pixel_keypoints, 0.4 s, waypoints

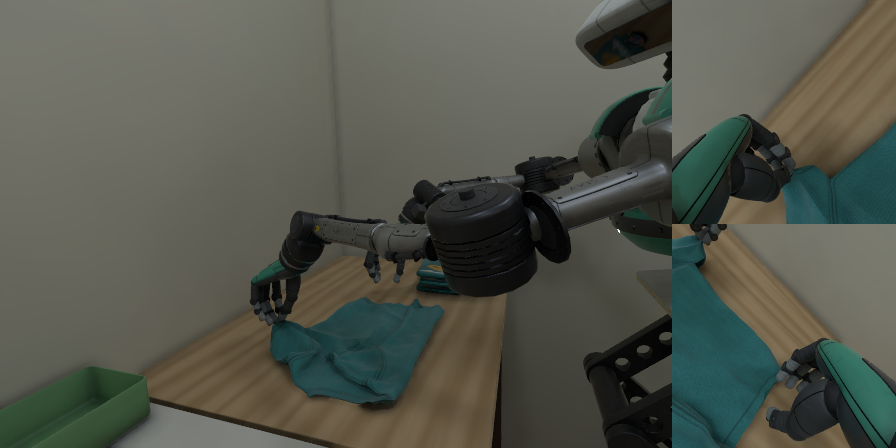R 123 129 1006, 5 99 14, -97 1 24, 31, tips 15 24 124, 21 70 125, 4 70 126, -13 71 122, -28 73 109. L -106 182 816, 0 98 20, 75 13 -65, 0, tips 14 -47 121, 21 -54 124, 4 -57 124, -12 -52 122, -28 -54 109. Base. Camera 1160, -6 -99 -15

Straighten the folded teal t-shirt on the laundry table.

R540506505554579503531578507t500499500i500500500m500501500r500500500l500500500 L443550502448640501441636501t503489495i499509496m501503498r500500500l500500500 B500500500
